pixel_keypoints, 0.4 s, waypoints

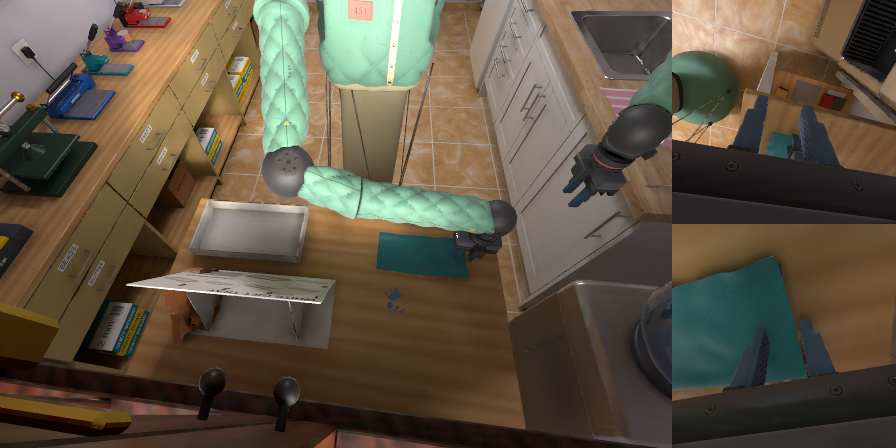R 379 94 915, -1 52 85, 99 13 -7, 32. L 583 -70 761, 5 52 85, -8 85 -52, 33. Base. Camera 868, -5 -53 -85

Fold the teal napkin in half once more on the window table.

R643521509 L767406500737470500730444500 B500500500
